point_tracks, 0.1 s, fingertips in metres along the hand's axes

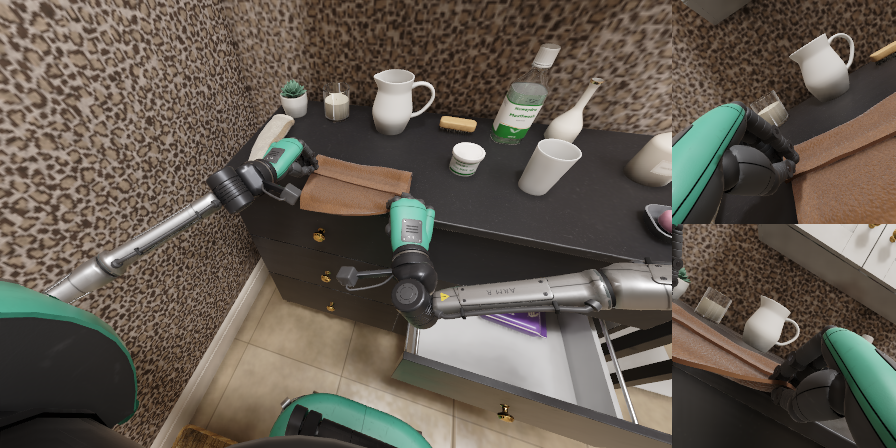R 120 -27 535, 5 -20 98, 11 -97 -20, 0, tips 14 42 124, 24 54 127, 3 52 126, -12 45 121, -28 49 110. L -59 -131 600, 40 11 91, -25 97 -1, 0, tips 15 -47 123, 23 -53 126, 5 -49 124, -12 -52 121, -28 -54 109. Base. Head 18 42. Camera 1265, -5 -64 -77
0: (404.5, 220.9, 0.417)
1: (391.4, 214.6, 0.537)
2: (392.9, 205.2, 0.533)
3 thumb: (0.014, 0.042, 0.124)
4 index: (0.024, 0.054, 0.127)
5 middle: (0.003, 0.052, 0.126)
6 ring: (-0.012, 0.045, 0.121)
7 little: (-0.028, 0.049, 0.110)
10: (279.5, 147.9, 0.491)
11: (308.8, 171.3, 0.600)
12: (311.0, 163.1, 0.600)
13 thumb: (0.015, -0.047, 0.123)
14 index: (0.023, -0.053, 0.126)
15 middle: (0.005, -0.049, 0.124)
16 ring: (-0.012, -0.052, 0.121)
17 little: (-0.028, -0.054, 0.109)
base: (0.000, 0.000, 0.000)
head: (0.315, 0.732)

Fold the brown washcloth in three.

0: (404.5, 221.3, 0.419)
1: (391.5, 215.0, 0.538)
2: (393.0, 205.6, 0.534)
3 thumb: (0.019, 0.072, 0.109)
4 index: (0.020, 0.034, 0.118)
5 middle: (0.004, 0.042, 0.121)
6 ring: (-0.011, 0.044, 0.120)
10: (273.0, 154.4, 0.472)
11: (304.8, 176.3, 0.581)
12: (307.3, 166.5, 0.581)
13 thumb: (0.015, -0.038, 0.124)
14 index: (0.022, -0.056, 0.125)
15 middle: (0.004, -0.055, 0.125)
16 ring: (-0.012, -0.056, 0.121)
17 little: (-0.028, -0.058, 0.109)
